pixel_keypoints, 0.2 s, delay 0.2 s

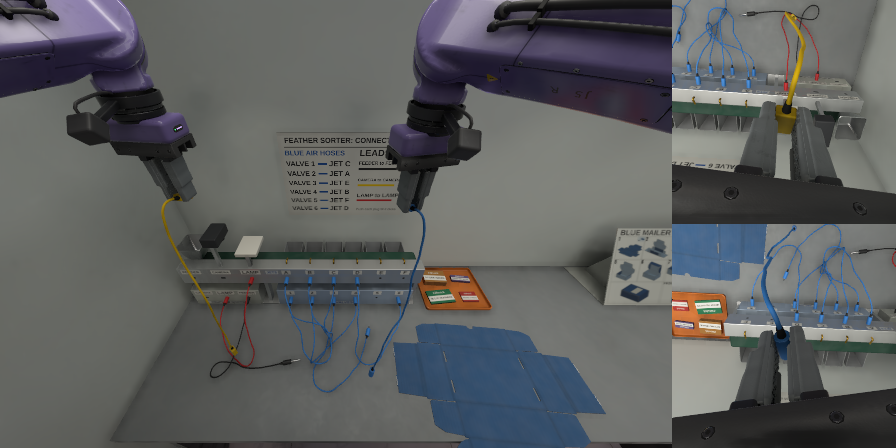R 126 -38 382, -1 77 64, -97 15 -19, 13. L -272 -57 391, 0 77 64, -99 -7 9, 17. Base. Head 0 38. Camera 787, 0 -79 -62

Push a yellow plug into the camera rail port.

R592357499578465496567467502 L307340500339449498350450502 B500500500 E500500
